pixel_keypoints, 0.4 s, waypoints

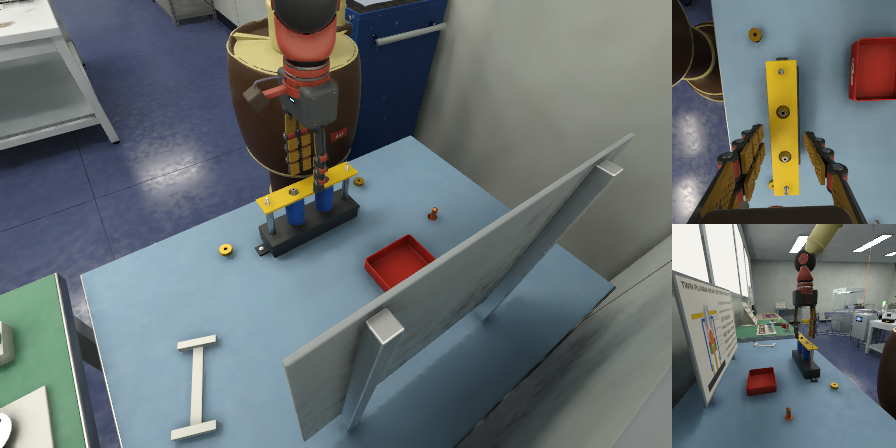R -49 -94 600, -5 64 77, 57 65 -51, 53. Camera 1377, 4 -64 -76

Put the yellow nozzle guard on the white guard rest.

R471351532462418527483452528
